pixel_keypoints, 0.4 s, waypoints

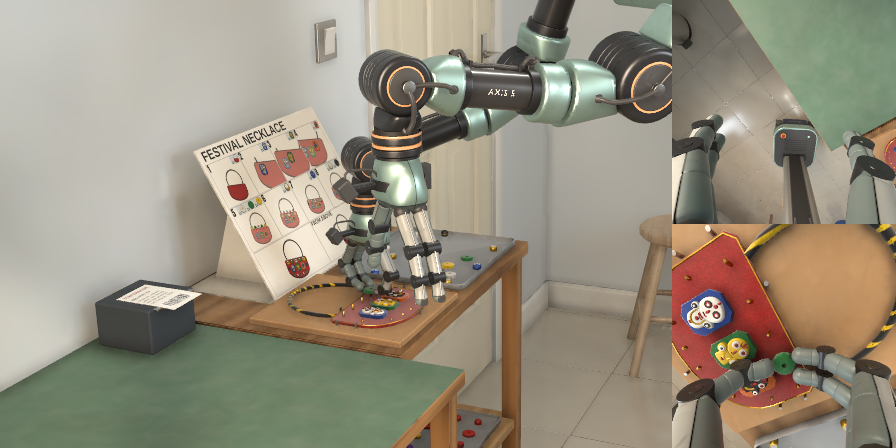R 60 117 1928, 4 96 29, -62 -20 76, 17, tips 0 -18 129, 12 16 130, -12 16 131. L 79 60 1362, 5 96 29, -41 -25 88, 126, tips 0 75 145, 12 -74 147, -12 -74 147. Base. Camera 699, -4 -96 -29

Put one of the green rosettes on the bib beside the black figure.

R531503500539605502528599499t500502499i500498499m500499500 L560430500537547500592599500 B500500500
